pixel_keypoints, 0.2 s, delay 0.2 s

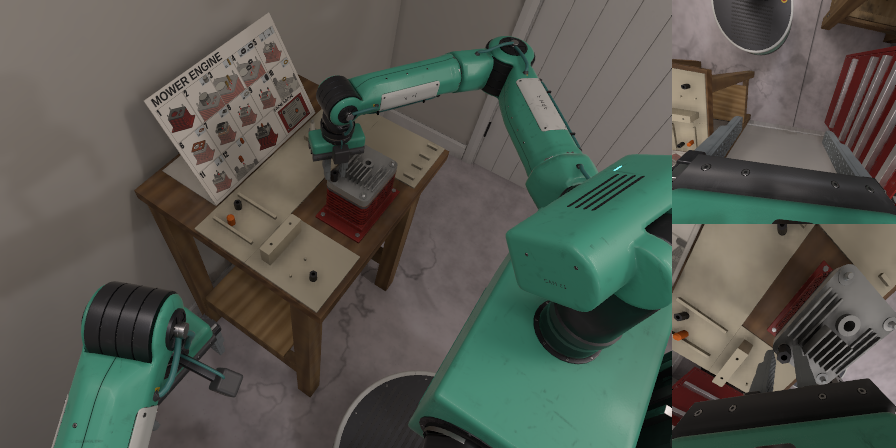R -3 -117 1059, -4 56 83, 97 -19 18, 24. L -200 210 622, -4 55 83, -57 67 -47, 110. Base. Camera 971, 4 -55 -83

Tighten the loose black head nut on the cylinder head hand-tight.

R500365500493422502502420498 L325690500 B500500500
